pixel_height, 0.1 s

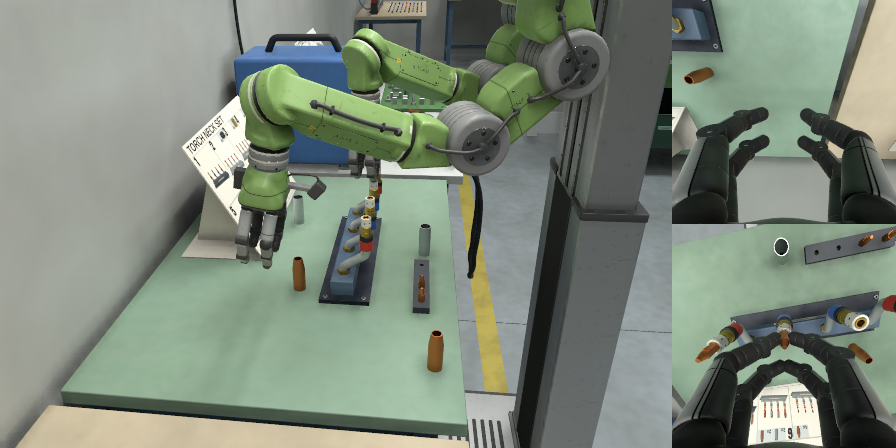R 52 468 1165, 0 100 0, -28 0 -96, 5, tips 18 -10 146, 18 12 147, -18 5 145, -18 -5 145. L -134 453 808, -16 99 3, -14 0 -99, 34, tips 18 25 147, 18 -25 146, -18 -25 146, -18 25 146. Base. Camera 652, -1 45 89, 100 3 0

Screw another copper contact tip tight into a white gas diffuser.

R365171185500511500495t500522488i500468481m500472482r500527482 L259249199500500500500t500500500i500500500m500501500r500499500 B500500500
